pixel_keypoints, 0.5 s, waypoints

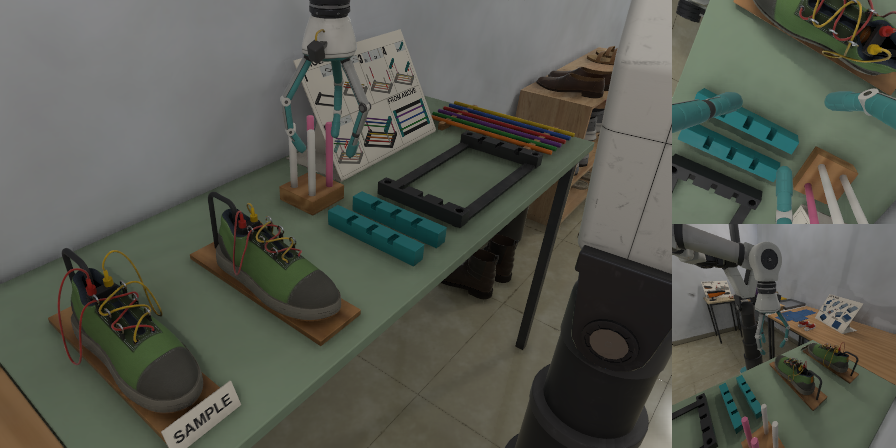R -12 -136 891, -1 84 54, -74 -38 56, 79, tips 0 -46 200, 40 23 200, -40 23 200. Camera 1419, 1 -84 -54

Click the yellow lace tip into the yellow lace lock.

R516259502539379501492354503t500500500i500500500m500500500
